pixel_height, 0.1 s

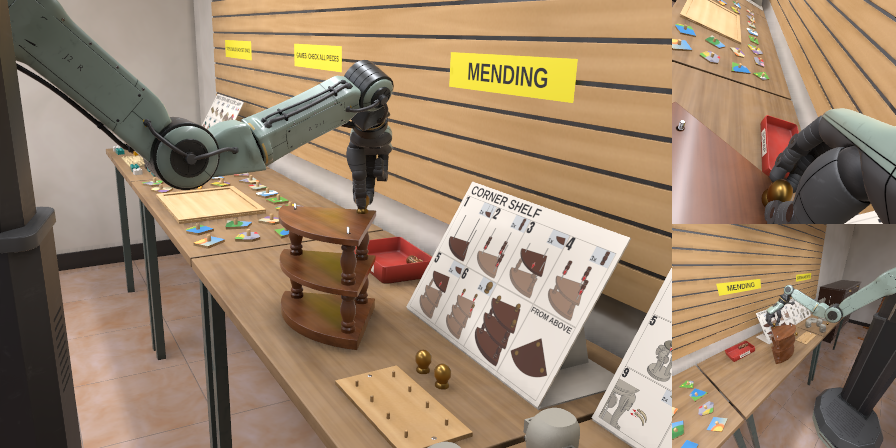R 52 325 1270, 0 100 0, 14 0 99, 19, tips 19 36 148, 31 74 150, 8 74 150, -13 51 68. Base. Camera 576, 0 29 96, 100 0 0

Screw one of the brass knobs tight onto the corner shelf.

R361197250500518500485t501512497i499494499m500494498r500501500
